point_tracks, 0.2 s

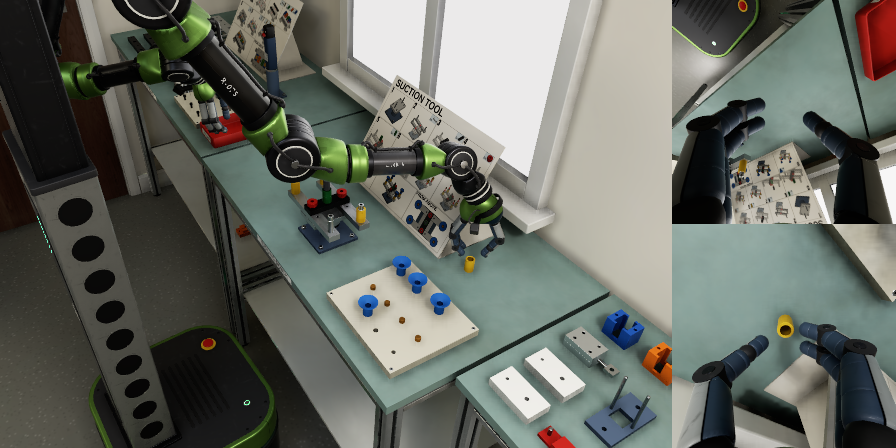R 311 56 1364, 0 78 63, -96 -17 21, 34, tips 0 -26 145, 12 25 146, -12 25 146. L -296 -268 1571, 25 69 68, 16 -73 67, 42, tips 0 30 145, 12 -29 146, -12 -29 146. Base. Camera 970, -1 -78 -63
0: (480.6, 205.6, 1.289)
1: (484.4, 250.0, 1.358)
2: (460.5, 245.7, 1.370)
3: (0.000, -0.026, 0.145)
4: (0.012, 0.025, 0.146)
5: (-0.012, 0.025, 0.146)
10: (203.3, 81.4, 1.489)
11: (224.9, 113.2, 1.591)
12: (218.1, 127.6, 1.550)
13: (0.000, 0.030, 0.145)
14: (0.012, -0.029, 0.146)
15: (-0.012, -0.029, 0.146)
base: (0.000, 0.000, 0.000)

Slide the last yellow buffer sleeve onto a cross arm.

0: (480.9, 205.9, 1.290)
1: (485.0, 250.2, 1.360)
2: (461.1, 245.9, 1.371)
10: (203.2, 81.4, 1.489)
11: (224.9, 113.1, 1.591)
12: (218.0, 127.7, 1.550)
14: (0.012, -0.028, 0.146)
15: (-0.012, -0.028, 0.146)
